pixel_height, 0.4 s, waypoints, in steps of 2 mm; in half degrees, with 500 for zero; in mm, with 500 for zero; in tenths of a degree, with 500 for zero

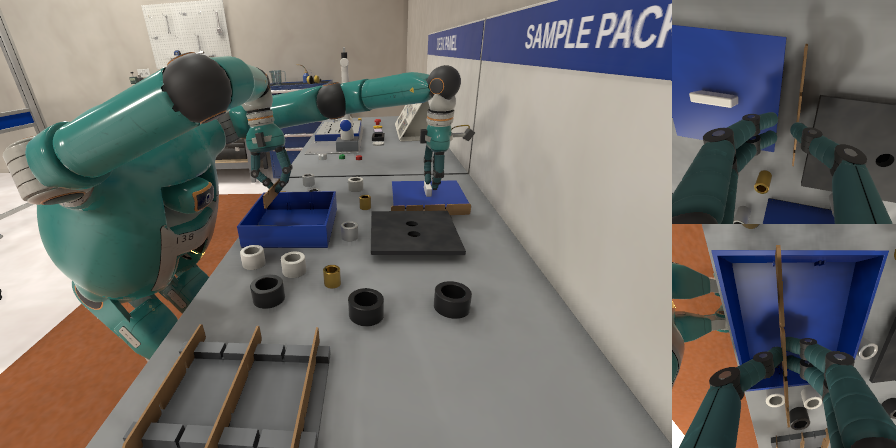R -163 287 826, 10 99 -10, 99 -11 -7, 0, tips 0 -8 144, 12 6 146, -12 6 146. L 232 308 864, 0 99 11, -5 11 -99, 14, tips 0 16 145, 12 -15 146, -12 -15 146. Base. Camera 1247, -2 43 90, 100 5 0

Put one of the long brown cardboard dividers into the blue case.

R275185480500500500500t500521488i500482491m500482491 L433180469500500500501t500500500i500500500m500500500 B498500488
